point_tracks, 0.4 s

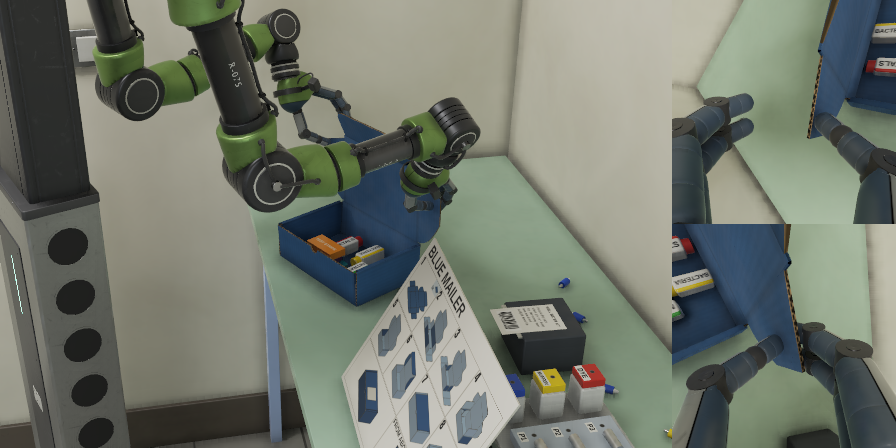R 182 -40 1838, 22 39 89, 87 -50 1, 0, tips 0 -8 144, 12 6 146, -12 7 146. L -4 -201 2056, 69 63 37, -55 78 -31, 52, tips 0 35 146, 12 -34 147, -12 -33 146. Base. Camera 1043, 0 -87 -48
0: (423.0, 173.7, 1.731)
1: (427.3, 204.3, 1.838)
2: (436.6, 199.0, 1.838)
3: (0.000, -0.008, 0.144)
4: (0.012, 0.006, 0.146)
5: (-0.012, 0.007, 0.146)
10: (293.0, 88.3, 2.011)
11: (323.7, 139.9, 2.045)
12: (342.4, 114.3, 2.067)
13: (0.000, 0.035, 0.146)
14: (0.012, -0.034, 0.147)
15: (-0.012, -0.033, 0.146)
base: (0.000, 0.000, 0.000)

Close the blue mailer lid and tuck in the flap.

0: (422.6, 173.7, 1.730)
1: (427.1, 204.1, 1.838)
2: (436.3, 198.8, 1.838)
3: (0.000, 0.013, 0.133)
4: (0.012, -0.015, 0.135)
5: (-0.012, -0.012, 0.135)
10: (294.3, 88.9, 2.018)
11: (324.8, 140.5, 2.050)
12: (343.5, 115.1, 2.073)
